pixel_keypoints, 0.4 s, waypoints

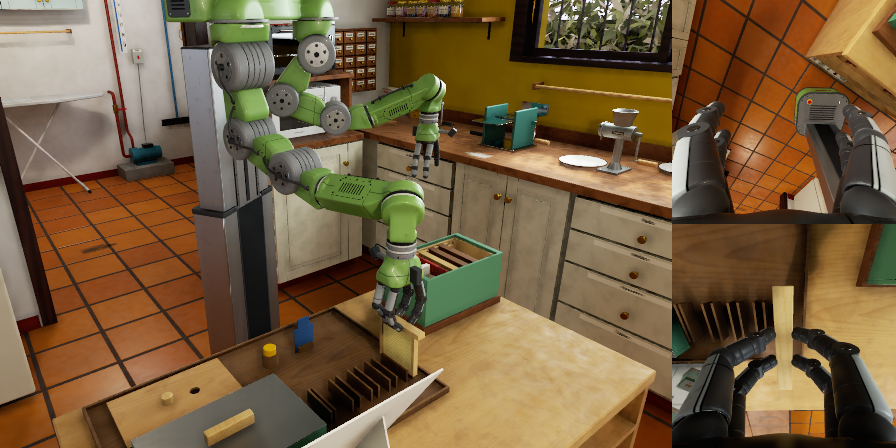R 130 197 1065, 1 93 37, 80 -23 55, 15, tips 19 -15 147, 18 16 147, -18 16 146, -18 -16 146. L 295 -185 1685, 1 93 38, -40 35 -85, 126, tips 18 74 147, 18 -74 147, -18 -74 147, -18 74 147. Base. Camera 725, -1 -93 -38

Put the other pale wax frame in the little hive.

R569465462563552468570548460t500510496i500485494m500488495r500512495 B500500500
